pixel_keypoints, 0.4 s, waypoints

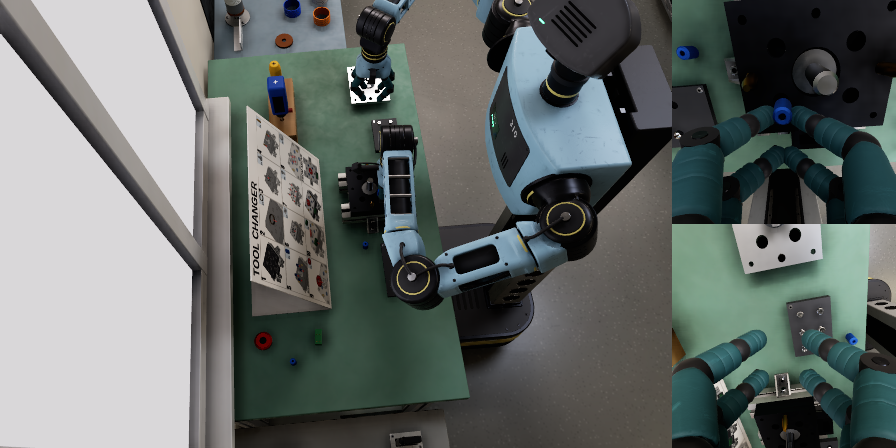R 91 -339 1364, 2 41 91, 100 6 -5, 26, tips 19 -21 131, 19 21 131, -19 21 131, -19 -21 131. L 130 -82 1314, 2 41 91, 0 -91 41, 8, tips 19 11 131, 19 -13 131, -19 -5 131, -19 6 130. Base. Camera 2106, -2 -41 -91

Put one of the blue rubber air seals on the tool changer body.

R537252500525300500544301500t500500500i500501500m500500500r500500500 L555414505551445503552456505t500492497i500514494m500512494r500488494 B500500500
